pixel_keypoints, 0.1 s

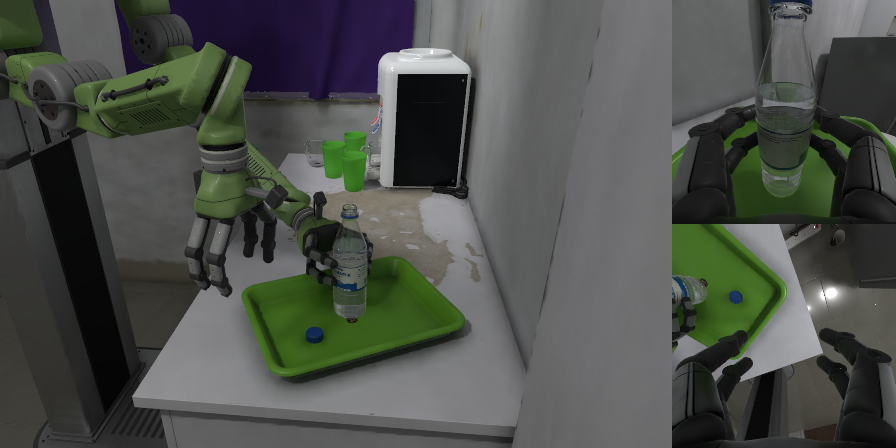R -139 60 692, 1 90 44, -47 39 -79, 79, tips 18 -48 147, 18 47 147, -18 48 147, -18 -47 147. L 24 76 885, 49 46 -74, -87 22 -45, 53, tips 18 35 146, 18 -33 146, -18 -34 146, -18 34 146. Camera 551, -1 -90 -43

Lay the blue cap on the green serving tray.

R392444500423538502377589497t500500500i500500500m500500500r500500500 L481515500496569502527555499t500501500i500499500m500499500r500501500
